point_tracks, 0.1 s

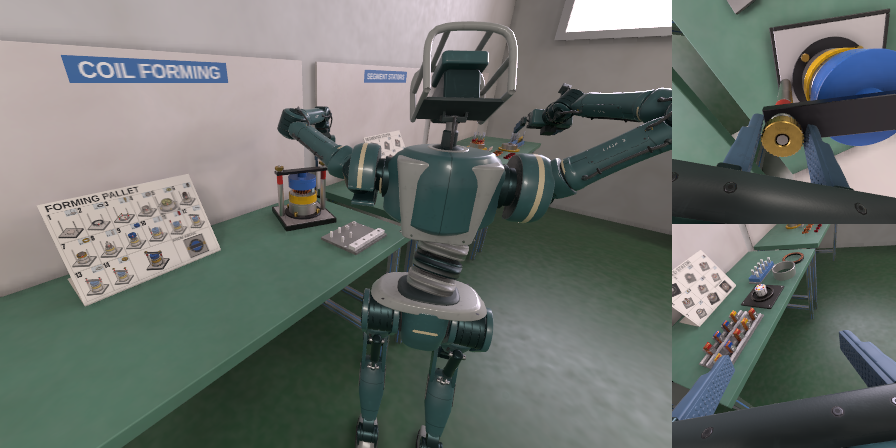R 686 -322 1056, 19 5 98, 97 11 -19, 110. L -59 -271 1373, 0 90 43, -100 3 -6, 43. Base. Camera 599, 2 -90 -43
0: (552.2, 115.6, 0.939)
1: (514.0, 128.3, 1.069)
2: (555.6, 130.3, 1.044)
10: (321.3, 134.9, 1.321)
11: (314.8, 162.6, 1.371)
12: (328.8, 162.3, 1.375)
base: (0.000, 0.000, 0.000)

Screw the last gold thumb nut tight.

0: (552.4, 115.6, 0.938)
1: (514.1, 128.2, 1.068)
2: (555.7, 130.3, 1.044)
10: (321.4, 134.8, 1.320)
11: (314.2, 162.6, 1.369)
12: (329.8, 162.0, 1.376)
